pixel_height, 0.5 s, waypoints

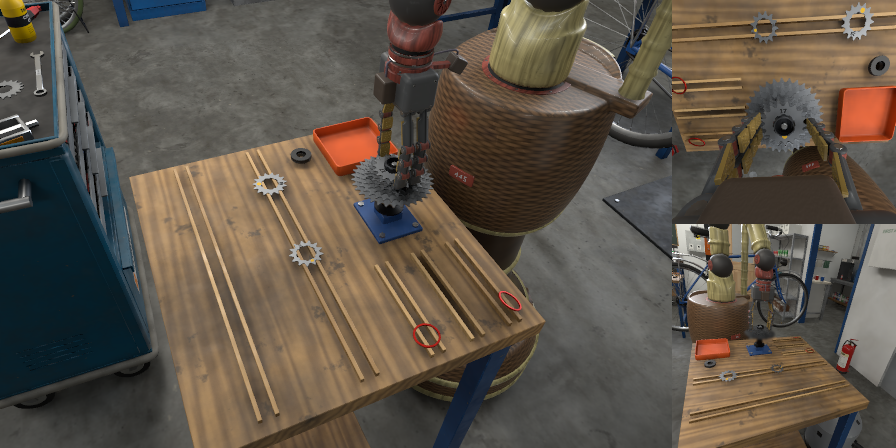R 115 532 678, 0 100 0, -39 0 92, 73. Base. Camera 668, 2 71 70, 100 -3 0

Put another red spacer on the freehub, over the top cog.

R395160136500500500508 B500500500
